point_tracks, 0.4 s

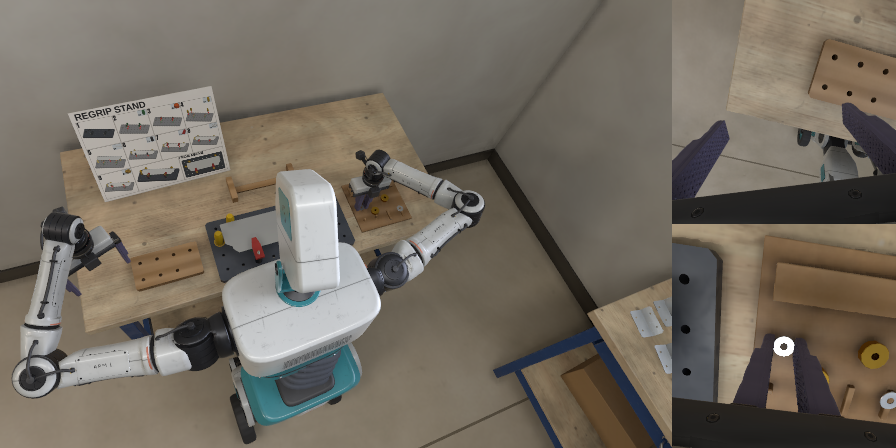R 91 -65 1582, -15 48 87, 92 -25 30, 22. L -612 131 1161, -15 47 87, 70 -57 43, 128. Base. Camera 1328, 15 -48 -87
0: (367.7, 186.2, 1.478)
1: (355.2, 206.1, 1.576)
2: (365.8, 203.4, 1.588)
10: (84.9, 254.2, 1.057)
11: (126.1, 256.1, 1.193)
12: (73.5, 290.9, 1.130)
base: (0.000, 0.000, 0.000)

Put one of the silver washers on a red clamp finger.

0: (368.3, 184.6, 1.470)
1: (356.2, 204.6, 1.568)
2: (365.9, 202.1, 1.579)
10: (84.9, 254.2, 1.057)
11: (126.1, 256.1, 1.193)
12: (73.4, 290.9, 1.130)
